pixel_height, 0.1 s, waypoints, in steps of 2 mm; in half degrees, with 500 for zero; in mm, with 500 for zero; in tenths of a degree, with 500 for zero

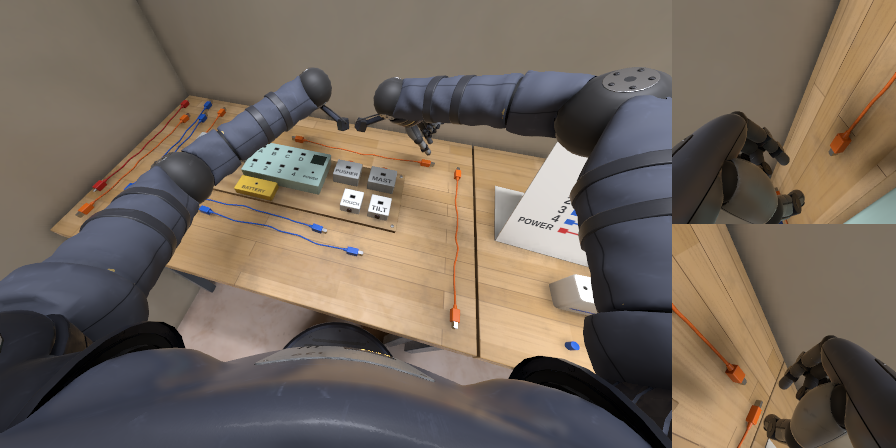R 251 438 511, 59 77 -24, 33 3 94, 17, tips 15 24 124, 15 70 126, 7 43 74, -10 40 66, -21 39 60. L -130 436 615, -63 77 14, -25 -3 -97, 17, tips 15 -25 124, 15 -70 125, 6 -44 74, -10 -40 66, -22 -40 59. Base. Camera 1299, 0 86 51, 100 0 0

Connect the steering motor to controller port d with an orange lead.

R428146417501499498501t500500500i500499500m500500500r500500500l500500499 L298122417502501501501t500500500i499501500m500500500r500499499l500500500
